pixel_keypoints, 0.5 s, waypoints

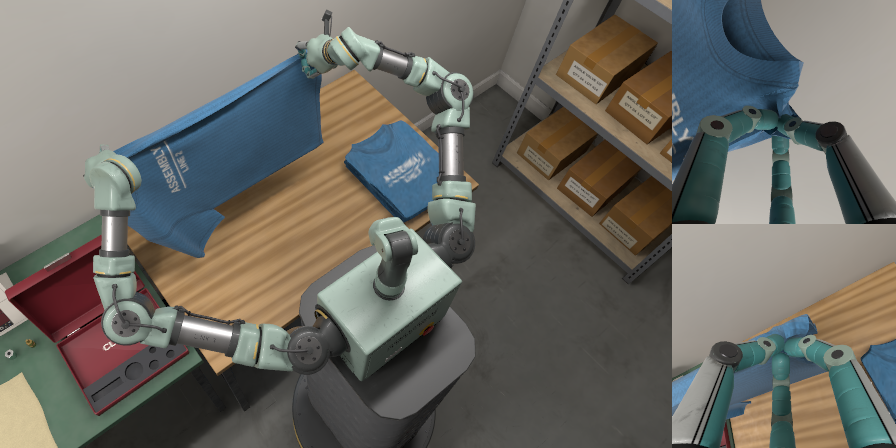R -81 -445 1504, -48 -17 86, 74 45 50, 3, tips 0 -8 145, 4 6 144, -12 3 141. L -545 -131 1310, -48 -18 86, -79 52 -33, 4, tips 0 0 144, 11 -9 142, -11 -10 145. Base. Camera 2445, 2 -50 -87

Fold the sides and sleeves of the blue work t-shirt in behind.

R477216557449204541459218551t500526482i474480473m523491485 L272379566253368550268356554t500477483i478515482m529521475 B500500500
